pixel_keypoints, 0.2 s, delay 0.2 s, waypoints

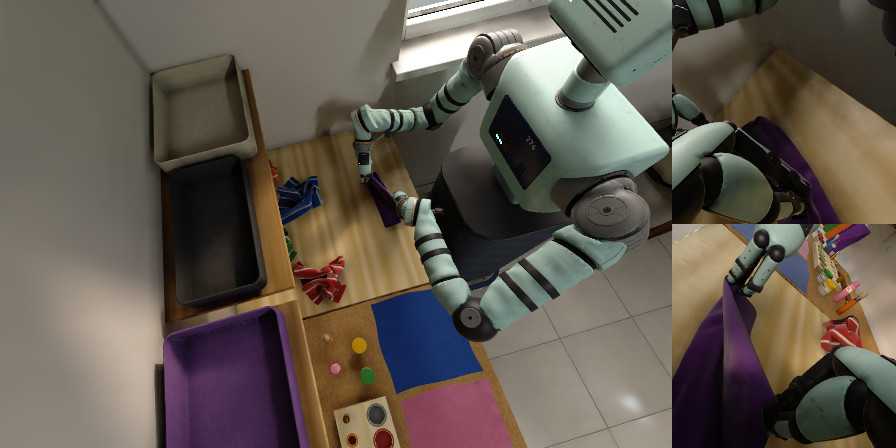R 100 -153 1029, 7 40 92, -9 92 -39, 0, tips 13 34 106, 18 42 105, 3 39 106. L 208 -48 985, 7 39 92, 31 86 -39, 0, tips 11 -33 105, 20 -38 104, 2 -39 106. Base. Camera 955, -7 -40 -92

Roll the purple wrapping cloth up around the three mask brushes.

R534390498532418498532426498t501518494i499490496m501494497 L567450499563481500560473500t503483494i496509496m502507496 B500500500
